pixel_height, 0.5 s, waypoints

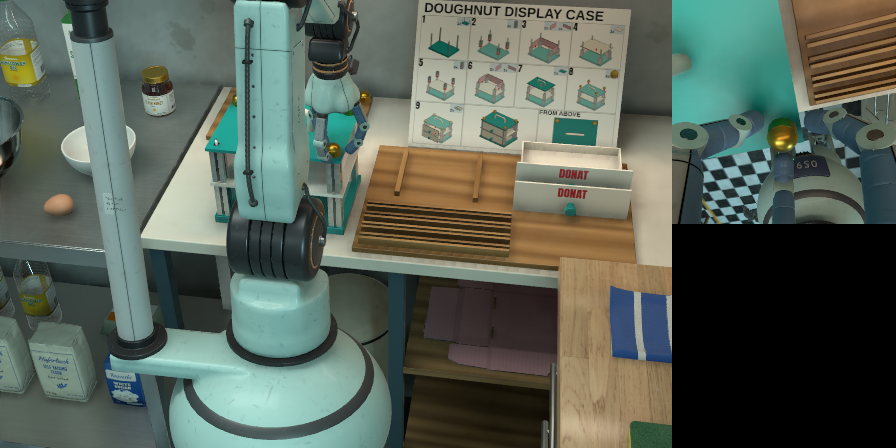R -34 905 1379, 0 100 -1, 59 -1 -81, 38, tips 0 -27 147, 24 14 147, -24 13 146. Base. Camera 1088, -2 61 79, 100 3 0

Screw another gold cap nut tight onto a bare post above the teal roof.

R333147183500383500501t500500500i500500499m499500500 B500500500
